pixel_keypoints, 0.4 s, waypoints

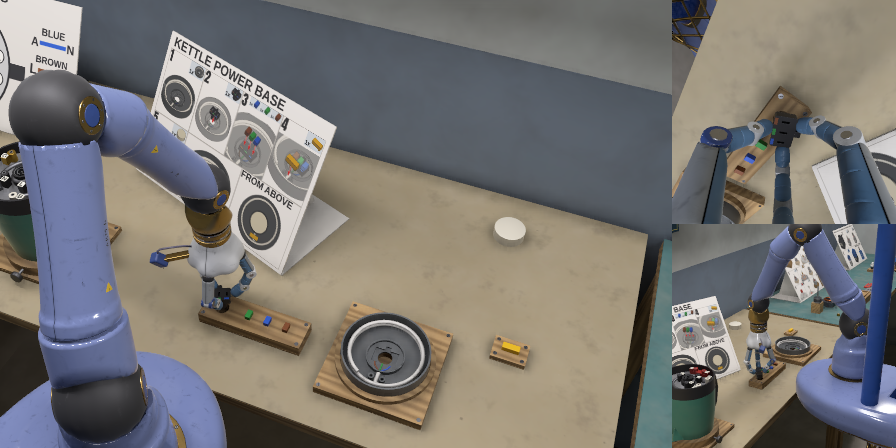R -194 116 1313, -1 67 74, 25 -72 65, 30, tips 0 -23 146, 22 11 146, -19 9 145. Base. Camera 1117, 1 -67 -74

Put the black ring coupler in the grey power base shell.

R379515481383597486390573479t500501500i496498499m501500499
